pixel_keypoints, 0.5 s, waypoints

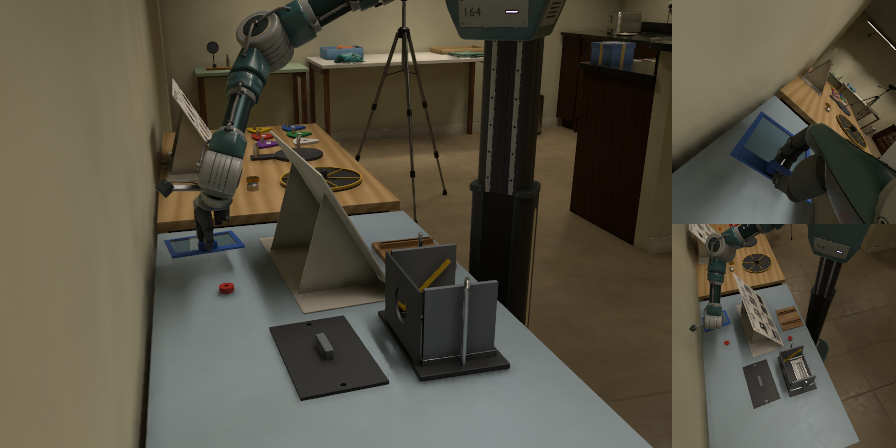R -271 36 1407, -3 89 45, -35 -43 83, 9, tips 15 33 124, 24 57 126, 6 58 125, -10 42 56, -22 42 51. Base. Camera 575, -2 -94 -33

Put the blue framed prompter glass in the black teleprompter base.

R375424357393520355385518348t503521492i498488495m500491495r500500500l500500500 B500500500
